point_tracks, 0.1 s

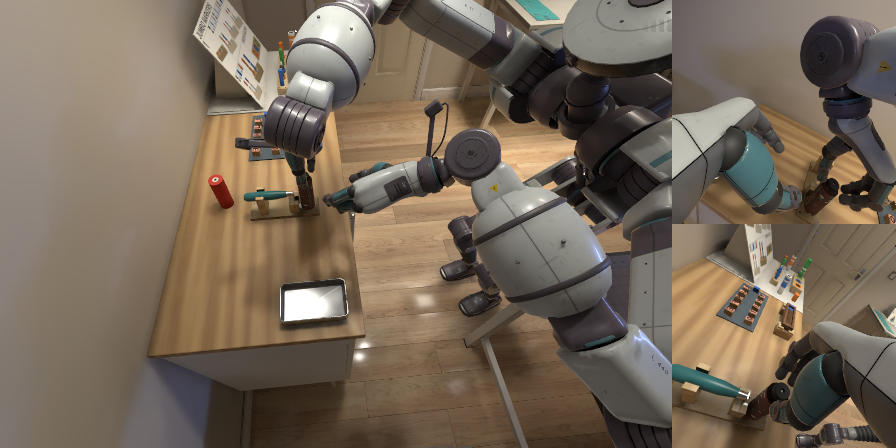R -77 -123 745, 1 58 82, 7 -81 58, 32, tips 22 32 153, 34 84 154, 9 85 154. L 15 -73 631, -52 -8 85, 72 -58 39, 36, tips 22 -20 154, 21 -97 155, 8 -55 93. Base. Camera 1556, -2 -57 -82
0: (298.3, 132.3, 0.647)
1: (302.2, 180.4, 0.730)
2: (304.9, 165.1, 0.760)
3: (0.022, 0.032, 0.153)
4: (0.034, 0.084, 0.154)
5: (0.009, 0.085, 0.154)
10: (379.6, 186.5, 0.529)
11: (351.5, 180.6, 0.641)
12: (332.5, 195.0, 0.620)
13: (0.022, -0.020, 0.154)
14: (0.021, -0.097, 0.155)
15: (0.008, -0.055, 0.093)
base: (0.000, 0.000, 0.000)

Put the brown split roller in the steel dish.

0: (297.7, 132.3, 0.645)
1: (297.1, 179.0, 0.732)
2: (309.3, 165.7, 0.757)
3: (0.022, 0.032, 0.154)
4: (0.034, 0.085, 0.155)
10: (379.3, 186.3, 0.529)
11: (351.4, 180.4, 0.642)
12: (332.2, 194.8, 0.620)
13: (0.022, -0.019, 0.154)
15: (0.008, -0.055, 0.092)
